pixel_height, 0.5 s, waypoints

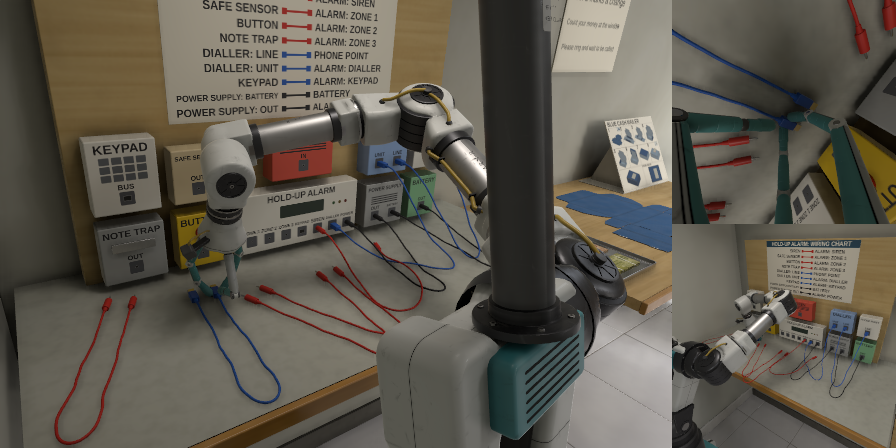R -211 483 783, -18 94 29, -48 -34 81, 17, tips 0 -19 167, 12 6 201, -11 5 200. Base. Camera 495, 2 39 92, 100 -5 0

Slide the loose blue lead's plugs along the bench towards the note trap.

R188298022501488500485t500500500i486498496m515500496 B500500500
